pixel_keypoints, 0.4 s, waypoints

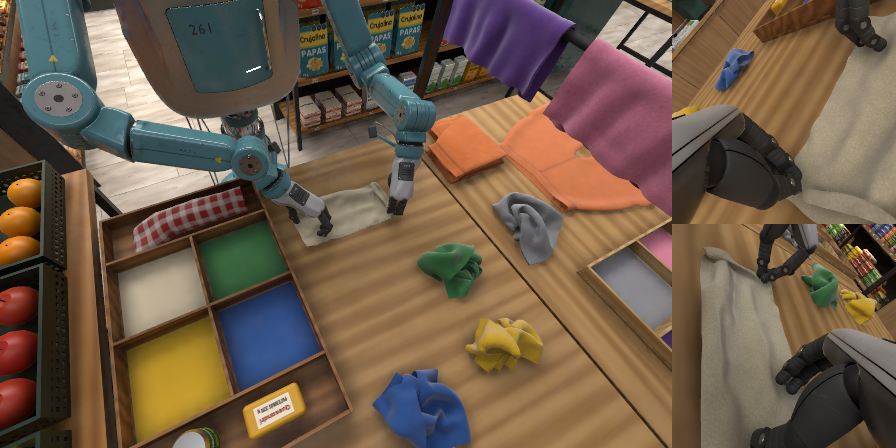R -65 0 723, -4 53 85, 94 31 -15, 50, tips 15 15 125, 21 79 125, 4 80 125. L 139 -40 755, -4 54 84, 6 -84 54, 0, tips 15 -44 123, 21 -52 125, 5 -47 125. Base. Camera 1379, 4 -53 -85

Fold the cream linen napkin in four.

R470455504457492504487507503t499499499i500500500m500502500 L576429498563471499563481499t502484494i499511495m500504498 B500500500
